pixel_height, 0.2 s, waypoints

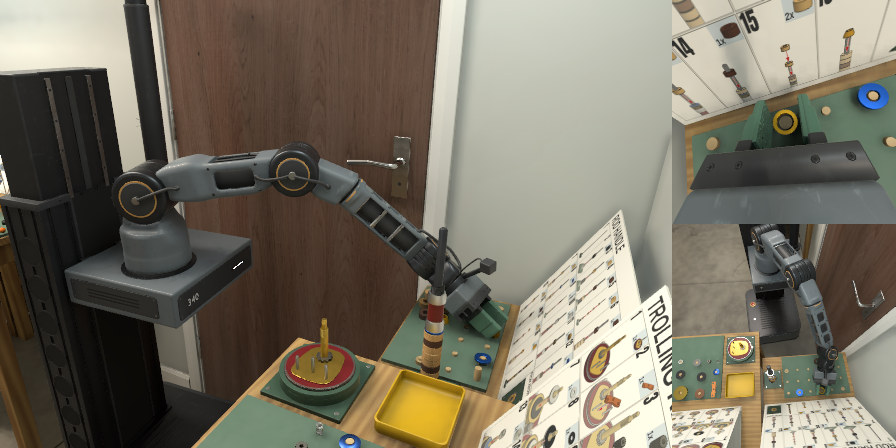R 327 542 824, 68 56 -48, -58 0 -81, 34. Base. Camera 567, 0 37 93, 100 -1 0

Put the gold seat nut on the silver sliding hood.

R493322030500500500467 B500500501
